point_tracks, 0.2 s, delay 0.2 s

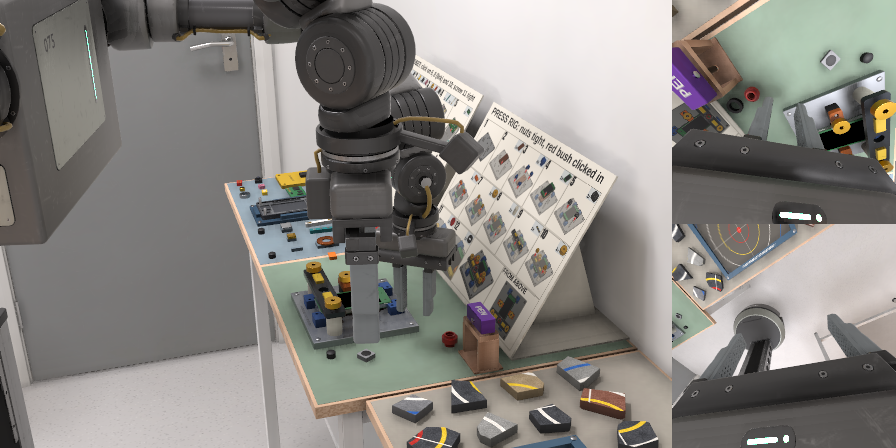R 26 61 777, 5 92 39, -2 39 -92, 110. L 118 119 1333, 4 92 39, -91 -12 39, 30. Base. Camera 699, -5 -92 -39
0: (359.4, 161.7, 0.730)
1: (364.3, 260.8, 0.837)
2: (365.4, 330.1, 0.717)
10: (413.4, 229.1, 1.287)
11: (398.2, 300.5, 1.343)
12: (430.0, 305.8, 1.324)
base: (0.000, 0.000, 0.000)

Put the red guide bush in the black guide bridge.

0: (359.4, 161.6, 0.731)
1: (364.3, 260.6, 0.837)
2: (365.4, 330.0, 0.717)
10: (441.8, 236.6, 1.283)
11: (425.1, 310.5, 1.332)
12: (458.9, 310.7, 1.327)
